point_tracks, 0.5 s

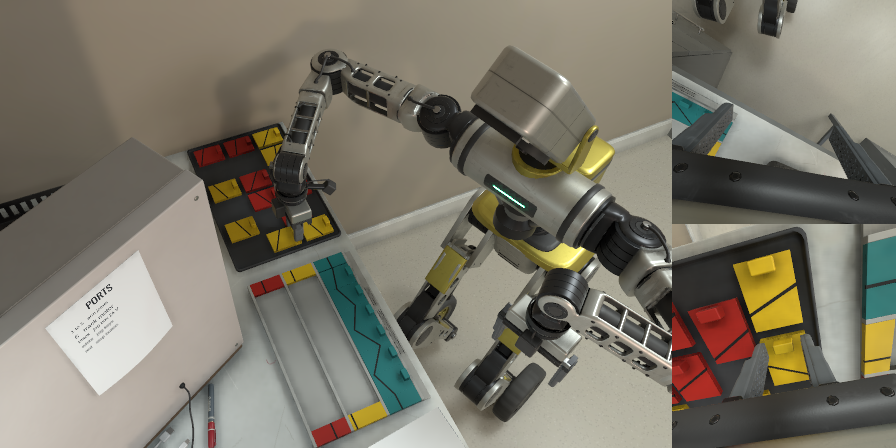R -97 11 1428, -1 61 79, 41 72 -55, 38. L 332 230 1060, -1 61 79, 69 58 -44, 110. Base. Camera 1176, 1 -61 -80
0: (291.2, 194.7, 1.332)
1: (289.1, 218.9, 1.443)
2: (298.3, 236.8, 1.412)
10: (544.3, 321.7, 0.964)
11: (556.4, 380.3, 1.031)
12: (495.0, 330.1, 1.088)
base: (0.000, 0.000, 0.000)

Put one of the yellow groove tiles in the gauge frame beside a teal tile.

0: (291.4, 195.7, 1.335)
1: (292.1, 225.5, 1.436)
2: (295.3, 231.7, 1.425)
10: (544.3, 321.7, 0.964)
11: (556.5, 380.3, 1.031)
12: (495.0, 330.1, 1.088)
